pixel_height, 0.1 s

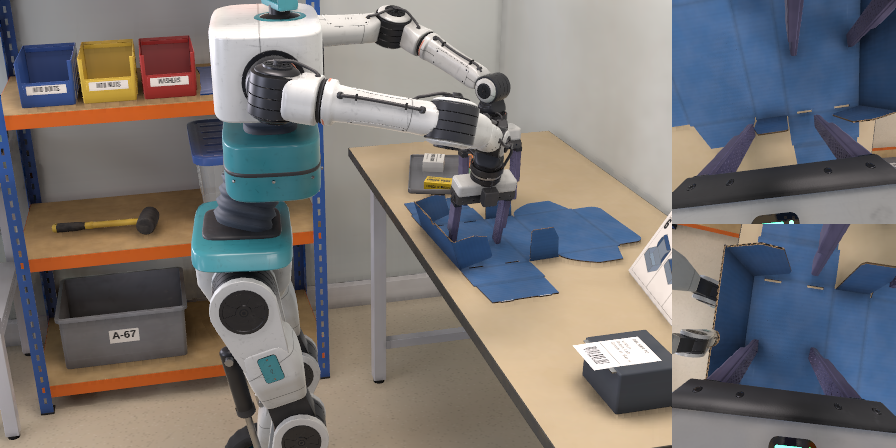R 286 840 1850, -6 97 25, 97 0 25, 94. L 338 799 2004, 1 100 0, -97 1 -25, 110. Base. Camera 857, -1 40 92, 100 2 0

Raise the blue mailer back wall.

R473244005500500500500 L482191070499500502499 B500500500
